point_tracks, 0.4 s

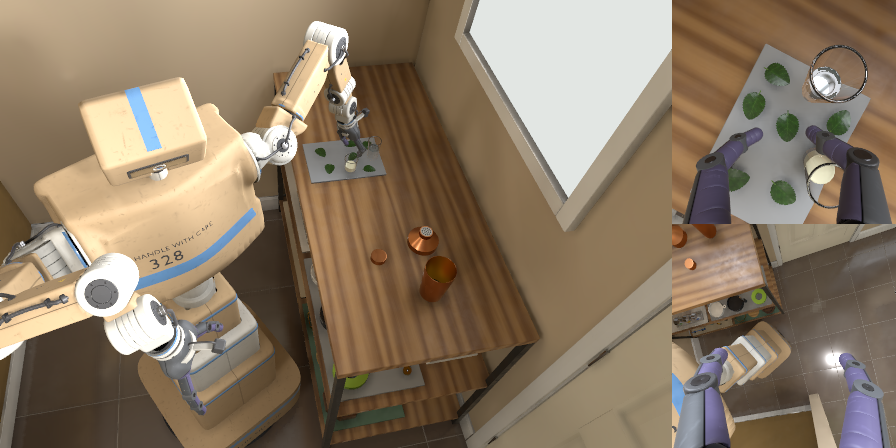R -229 257 922, 22 49 84, -9 87 -48, 126, tips 0 -74 146, 0 74 147. L 56 -259 1738, 15 41 90, 66 63 -40, 49, tips 0 33 146, 0 -32 147. Base. Camera 2182, 7 -59 -81
0: (175.8, 346.5, 0.821)
1: (216.1, 326.3, 0.958)
2: (199.1, 408.0, 0.887)
3: (0.000, -0.074, 0.146)
4: (0.000, 0.074, 0.147)
10: (346.9, 126.3, 1.630)
11: (358.5, 152.6, 1.724)
12: (344.8, 140.9, 1.752)
13: (0.000, 0.033, 0.146)
14: (0.000, -0.032, 0.147)
base: (0.000, 0.000, 0.000)

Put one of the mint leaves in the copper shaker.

0: (175.9, 346.3, 0.821)
1: (216.3, 326.2, 0.958)
2: (199.3, 407.9, 0.887)
10: (348.3, 128.8, 1.649)
11: (358.8, 156.1, 1.740)
12: (345.5, 144.2, 1.769)
14: (0.000, -0.032, 0.146)
